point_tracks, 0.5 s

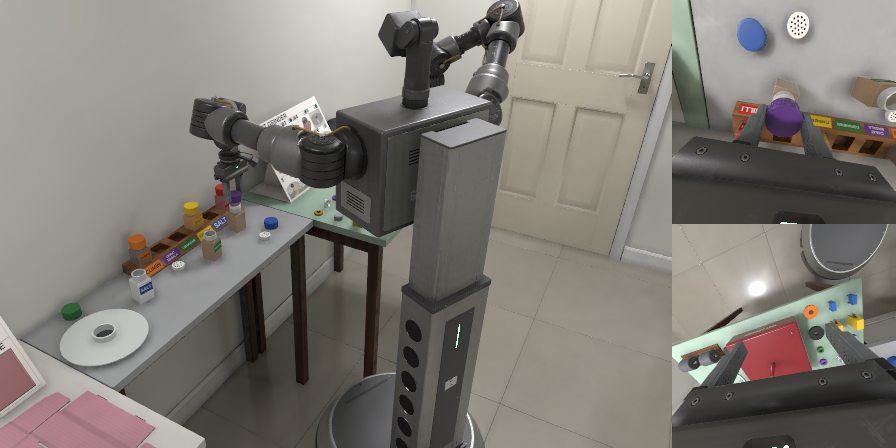R 299 -278 1918, -1 86 51, -59 41 -70, 110. L -335 -94 1861, 0 86 51, -53 43 -73, 46. Base. Camera 996, 0 -86 -51
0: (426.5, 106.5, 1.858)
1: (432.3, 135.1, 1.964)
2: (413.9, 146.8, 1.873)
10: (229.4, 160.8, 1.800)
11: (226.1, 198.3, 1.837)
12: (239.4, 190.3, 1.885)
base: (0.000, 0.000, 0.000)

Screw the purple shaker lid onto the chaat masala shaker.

0: (426.4, 106.5, 1.857)
1: (432.3, 135.1, 1.963)
2: (413.8, 146.8, 1.872)
10: (230.6, 167.3, 1.812)
11: (228.5, 203.6, 1.854)
12: (239.1, 197.2, 1.892)
